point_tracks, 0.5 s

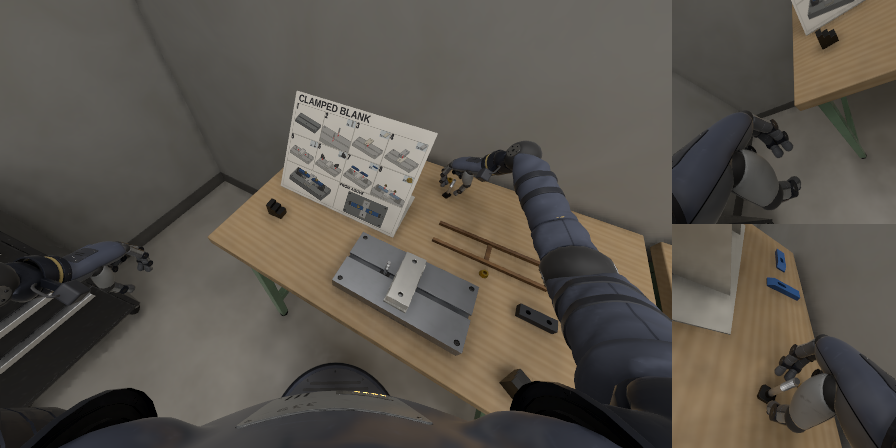R 374 -120 788, -3 56 83, -55 -70 45, 32, tips 15 23 125, 24 70 126, 7 71 125, -10 40 66, -22 39 60. L -434 115 526, 0 59 81, -15 80 -59, 32, tips 15 -24 124, 24 -71 125, 6 -71 125, -10 -40 66, -21 -39 59. Base. Camera 602, 0 -59 -80
0: (467.7, 157.1, 0.689)
1: (456.0, 191.2, 0.776)
2: (443.7, 181.1, 0.800)
3: (0.015, 0.023, 0.125)
4: (0.024, 0.070, 0.126)
5: (0.007, 0.071, 0.125)
6: (-0.010, 0.040, 0.066)
7: (-0.022, 0.039, 0.060)
10: (90.4, 247.8, 0.429)
11: (127.4, 287.4, 0.510)
12: (142.7, 265.2, 0.541)
13: (0.015, -0.024, 0.124)
14: (0.024, -0.071, 0.125)
15: (0.006, -0.071, 0.125)
16: (-0.010, -0.040, 0.066)
17: (-0.021, -0.039, 0.059)
base: (0.000, 0.000, 0.000)

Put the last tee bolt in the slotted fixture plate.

0: (467.8, 157.0, 0.688)
1: (454.1, 189.5, 0.779)
2: (445.6, 182.5, 0.796)
3: (0.015, 0.032, 0.125)
4: (0.024, 0.059, 0.126)
5: (0.007, 0.062, 0.125)
6: (-0.010, 0.041, 0.066)
7: (-0.021, 0.039, 0.060)
10: (90.4, 247.9, 0.429)
11: (127.4, 287.4, 0.510)
12: (142.6, 265.3, 0.541)
14: (0.025, -0.070, 0.126)
16: (-0.010, -0.040, 0.065)
